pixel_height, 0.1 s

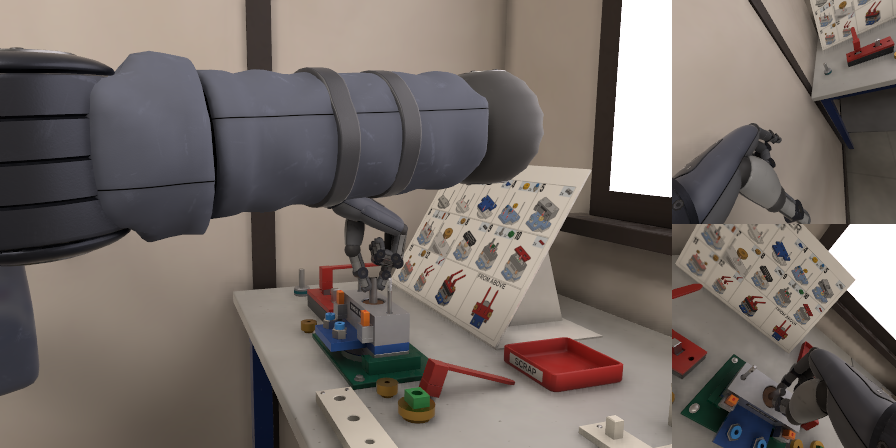R 54 197 779, 1 100 0, 95 0 30, 0, tips 15 35 124, 16 56 125, 7 44 69, -10 40 61, -21 40 55. L -488 122 987, 0 100 0, -60 0 -80, 72, tips 15 12 123, 16 -105 124, 6 -44 74, -10 -40 66, -21 -39 60. Base. Camera 308, 0 15 99, 100 0 0

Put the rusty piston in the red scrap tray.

R375264135t502518494i503484494m500500498r500500498l500500499 L059211186500500500499t500500500i500500500m500500500r500500500l501500500 B500500500
